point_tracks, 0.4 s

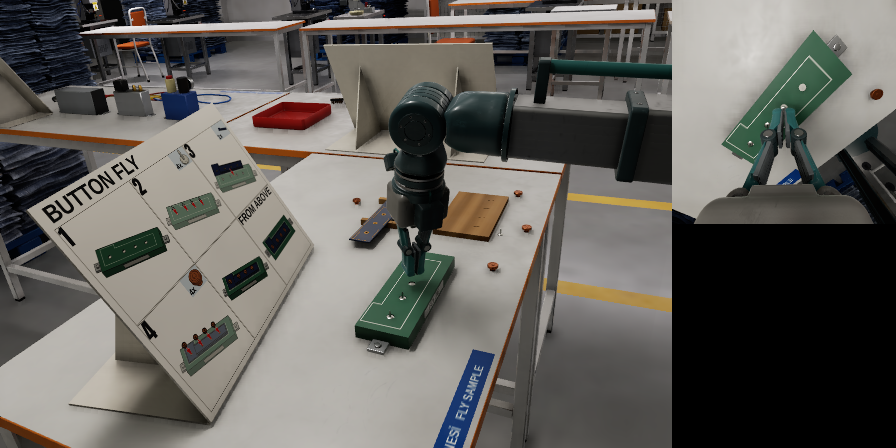R 112 57 799, 3 81 58, 95 -20 23, 1. Base. Camera 468, -8 -90 -44
0: (416.7, 192.3, 0.729)
1: (405.2, 263.7, 0.796)
2: (418.7, 260.6, 0.801)
base: (0.000, 0.000, 0.000)

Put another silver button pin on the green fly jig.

0: (417.3, 204.8, 0.736)
1: (406.2, 274.5, 0.804)
2: (418.8, 271.5, 0.809)
